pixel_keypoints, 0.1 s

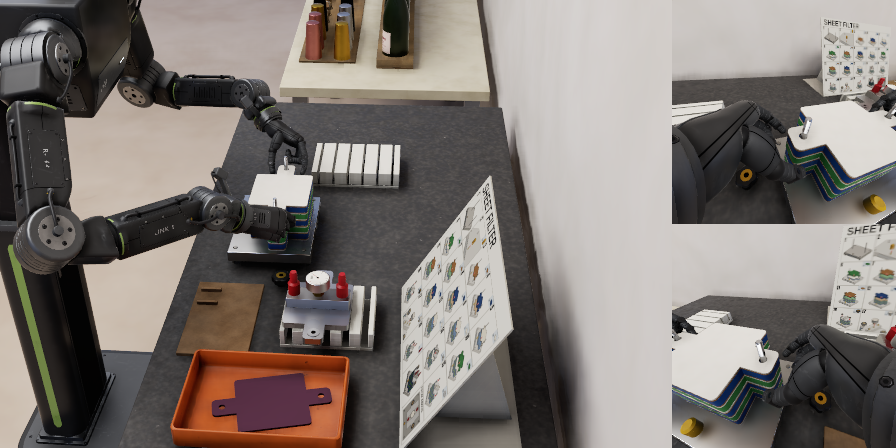R -121 0 1763, 7 21 98, 100 4 -7, 35, tips 13 6 105, 13 72 105, 5 36 62, -8 34 54, -18 33 48. L -104 -117 1936, -5 98 -19, -100 -3 8, 35, tips 13 -6 105, 13 -72 106, 5 -36 62, -8 -35 54, -18 -33 49. Base. Camera 1882, -1 -83 -56

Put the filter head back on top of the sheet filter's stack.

R431468484421502482453500484t500500500i500500500m500500500r500500501l501500501 L455324503438403504466404504t500500500i500501500m500500500r500500501l500500500 B500500500
